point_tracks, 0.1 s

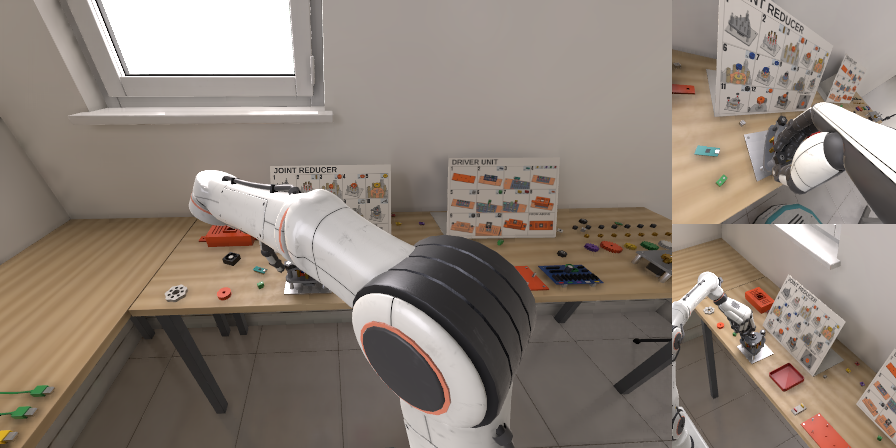R -135 104 694, -1 83 56, 71 -39 59, 22, tips 19 46 176, 36 88 178, 9 90 177, -14 60 80, -31 59 73. Base. Camera 586, 0 -83 -56
0: (280.8, 224.8, 0.626)
1: (279.2, 264.6, 0.681)
2: (291.8, 257.3, 0.706)
3: (0.019, 0.046, 0.176)
4: (0.036, 0.088, 0.178)
5: (0.009, 0.090, 0.177)
6: (-0.014, 0.060, 0.080)
7: (-0.031, 0.059, 0.073)
base: (0.000, 0.000, 0.000)

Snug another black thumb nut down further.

0: (281.5, 225.4, 0.627)
1: (277.5, 266.7, 0.677)
2: (294.7, 256.7, 0.711)
3: (0.021, 0.039, 0.177)
4: (0.035, 0.097, 0.178)
5: (0.009, 0.100, 0.178)
6: (-0.014, 0.058, 0.088)
7: (-0.031, 0.057, 0.079)
